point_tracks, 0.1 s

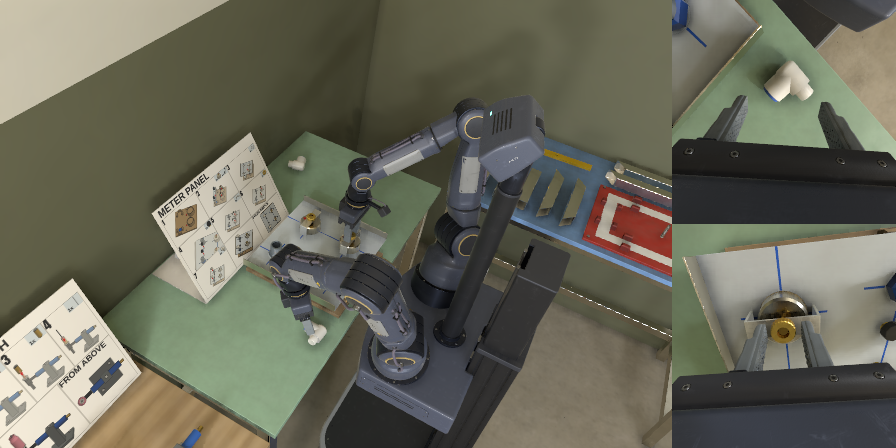R 44 27 1666, -10 70 70, -50 57 -65, 37. L -74 237 1476, 16 67 73, 19 71 -68, 78. Base. Camera 1296, 10 -70 -70
0: (355.7, 202.0, 1.581)
1: (355.0, 226.5, 1.684)
2: (345.6, 238.0, 1.647)
10: (296.7, 288.1, 1.388)
11: (309.3, 331.1, 1.442)
12: (303.5, 300.2, 1.509)
base: (0.000, 0.000, 0.000)

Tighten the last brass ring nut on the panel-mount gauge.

0: (355.6, 202.0, 1.582)
1: (350.4, 225.4, 1.686)
2: (350.4, 239.4, 1.646)
10: (296.6, 288.1, 1.388)
11: (309.3, 331.2, 1.442)
12: (303.4, 300.2, 1.509)
